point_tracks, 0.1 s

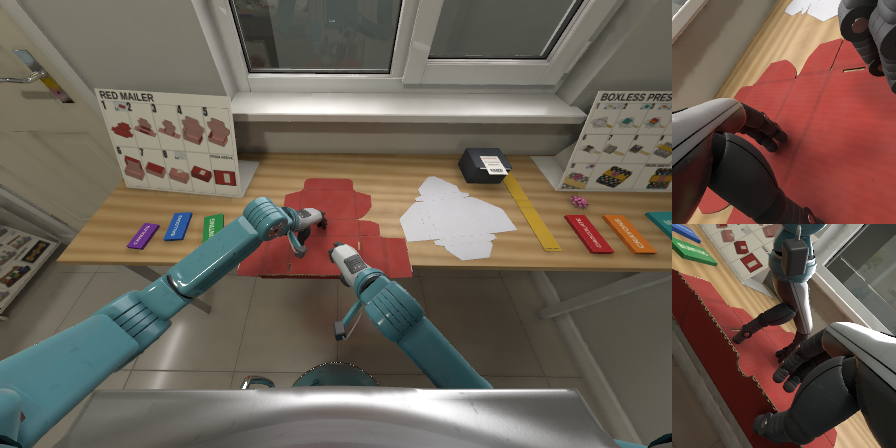R 9 107 551, -13 31 94, -39 -89 24, 37, tips 16 18 125, 21 69 125, 4 69 125. L -69 38 654, 0 57 82, -57 68 -47, 86, tips 14 5 124, 21 -97 126, 4 -95 125. Base. Head 0 54. Camera 1309, 0 -59 -81
0: (347.6, 258.5, 0.438)
1: (343.1, 277.5, 0.544)
2: (334.1, 255.8, 0.558)
3: (0.016, 0.018, 0.125)
4: (0.021, 0.069, 0.125)
5: (0.004, 0.069, 0.125)
10: (307.1, 210.5, 0.556)
11: (299.9, 249.2, 0.629)
12: (322.2, 223.6, 0.679)
13: (0.014, 0.005, 0.124)
14: (0.021, -0.097, 0.126)
15: (0.004, -0.095, 0.125)
base: (0.000, 0.000, 0.000)
head: (-0.002, 0.948)

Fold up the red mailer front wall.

0: (345.3, 238.2, 0.467)
1: (341.7, 260.4, 0.571)
2: (335.3, 246.2, 0.584)
3: (0.015, 0.029, 0.124)
4: (0.021, 0.070, 0.125)
5: (0.004, 0.070, 0.125)
10: (307.3, 214.8, 0.568)
11: (300.0, 252.5, 0.640)
12: (321.7, 227.9, 0.690)
13: (0.016, 0.001, 0.125)
15: (0.005, -0.100, 0.126)
